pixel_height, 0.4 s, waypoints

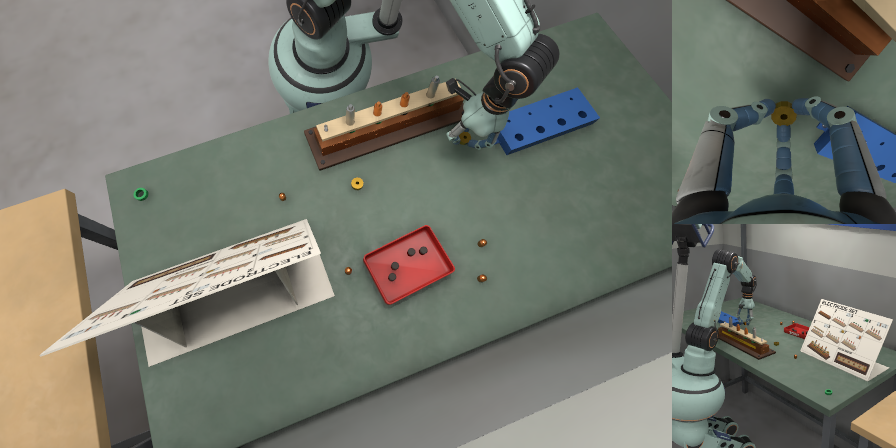R 291 700 439, -4 99 11, 94 0 34, 24, tips 0 -20 146, 17 9 146, -18 10 146. Base. Camera 760, -2 95 30, 100 2 0

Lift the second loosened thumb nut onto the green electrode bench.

R463138050499500499485t500512494i485492492m514492493 B500500500
